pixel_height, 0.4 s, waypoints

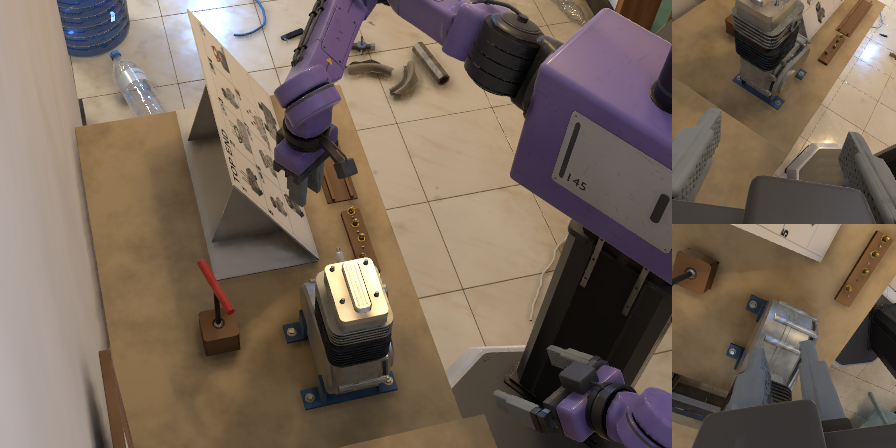R 11 1288 1020, 1 100 -1, 62 0 78, 25. L 313 1227 665, -53 59 61, 75 0 66, 94. Base. Camera 1592, 4 80 60, 100 -5 0

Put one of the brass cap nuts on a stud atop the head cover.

R315203192500443500500 L530379365 B500500500
